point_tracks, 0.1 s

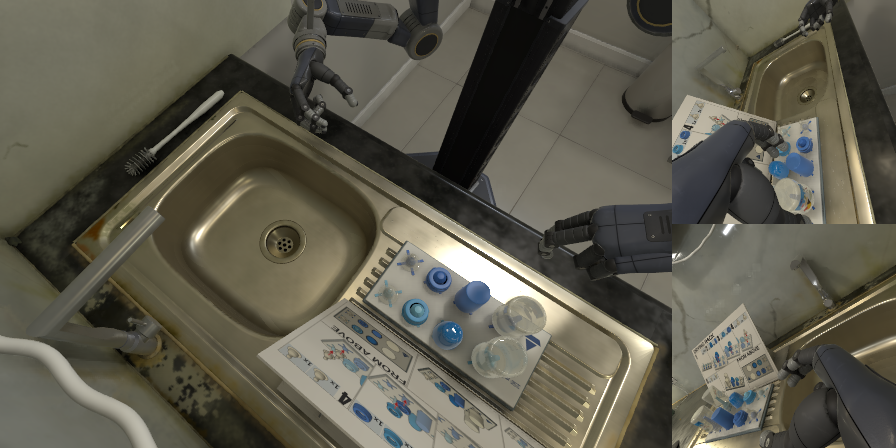R 0 -203 665, 68 73 -12, -73 63 -26, 60, tips 15 9 124, 24 84 125, 6 84 125, -9 40 66, -21 40 59. L 326 37 478, 3 41 91, 98 17 -12, 76, tips 15 -1 124, 23 -92 126, 6 -92 126, -10 -40 66, -22 -39 59. Base. Camera 835, -4 -41 -91
0: (291.3, 67.1, 0.680)
1: (350.6, 99.5, 0.676)
2: (318.6, 123.9, 0.655)
3: (0.015, 0.009, 0.124)
4: (0.024, 0.084, 0.125)
5: (0.006, 0.084, 0.125)
6: (-0.009, 0.040, 0.066)
7: (-0.021, 0.040, 0.059)
10: (653.9, 210.2, 0.369)
11: (623.7, 257.8, 0.473)
12: (546.0, 244.6, 0.484)
13: (0.015, -0.001, 0.124)
14: (0.023, -0.092, 0.126)
15: (0.006, -0.092, 0.126)
16: (-0.010, -0.040, 0.066)
17: (-0.022, -0.039, 0.059)
base: (0.000, 0.000, 0.000)

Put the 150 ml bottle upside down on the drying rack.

0: (291.4, 67.0, 0.680)
1: (350.8, 99.4, 0.676)
2: (318.7, 123.9, 0.655)
3: (0.015, 0.010, 0.124)
6: (-0.010, 0.041, 0.065)
10: (656.1, 206.2, 0.370)
11: (625.7, 254.2, 0.474)
12: (547.8, 241.0, 0.485)
13: (0.014, 0.000, 0.124)
15: (0.006, -0.092, 0.125)
17: (-0.021, -0.039, 0.059)
